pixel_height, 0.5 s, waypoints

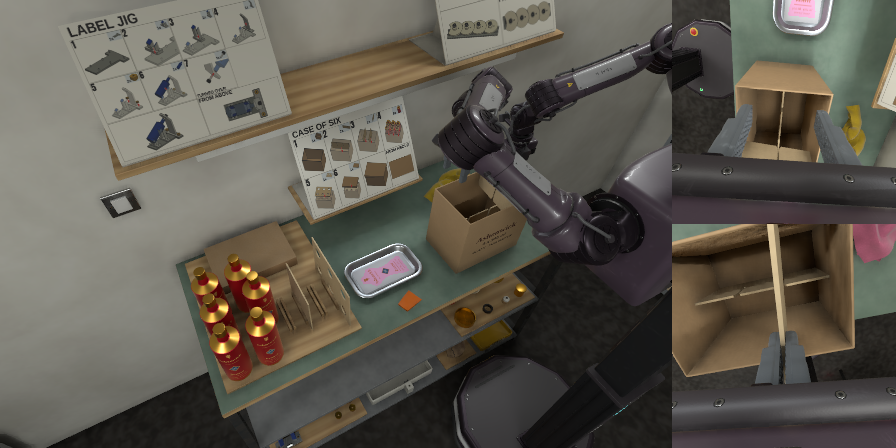R 489 881 977, 0 100 -1, 94 0 34, 3. L 305 803 903, 0 100 0, -45 0 89, 60. Base. Camera 1214, -3 75 67, 100 4 0

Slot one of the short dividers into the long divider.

R504178306500488501497 L454170411500500500500 B500500500
